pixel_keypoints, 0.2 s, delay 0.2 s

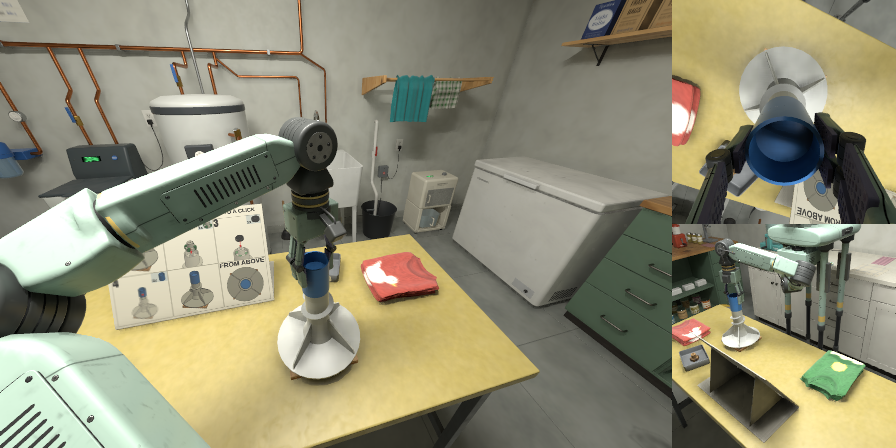R -44 90 461, -1 86 52, -80 30 -51, 58. Base. Camera 1365, 0 -86 -52

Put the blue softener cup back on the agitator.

R476492506492557500464577511 B500500500
